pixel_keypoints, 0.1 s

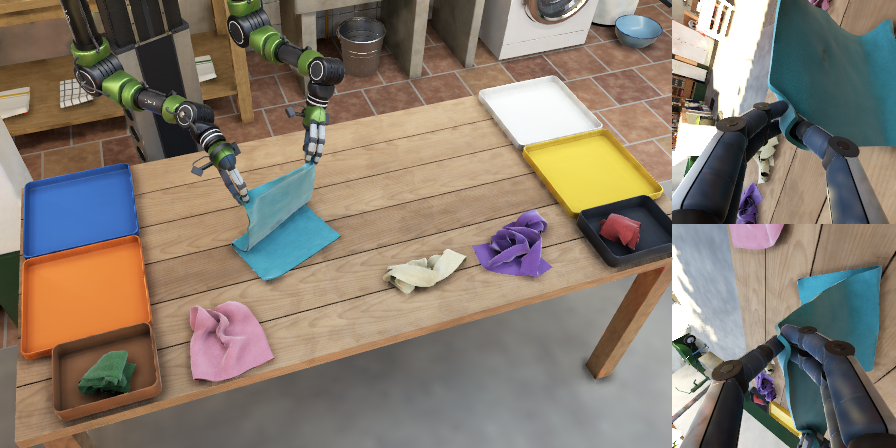R -237 -71 1604, 40 84 36, -43 -18 89, 0, tips 0 -7 147, 12 5 147, -12 5 148. L -67 -180 1700, -6 98 -18, -39 14 91, 0, tips 0 8 147, 12 -4 148, -12 -6 148. Base. Camera 1393, 0 -67 -74

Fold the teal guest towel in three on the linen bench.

R396418499416480503414477503t500512495i500491496m500491496 L485356499481421503484420503t500488495i500510496m500509496 B500500500
